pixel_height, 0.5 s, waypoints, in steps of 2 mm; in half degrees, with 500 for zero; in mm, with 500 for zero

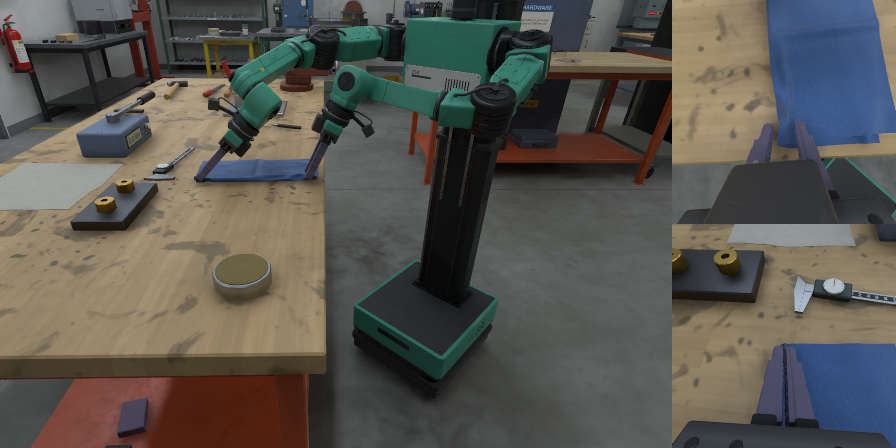R -316 383 908, -68 72 -13, -7 11 99, 2. L -59 377 922, -43 90 -3, -6 1 100, 26. Camera 1280, 1 49 87, 100 -1 0

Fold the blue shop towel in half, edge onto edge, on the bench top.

R201174449500500500501 L309175446500500500492
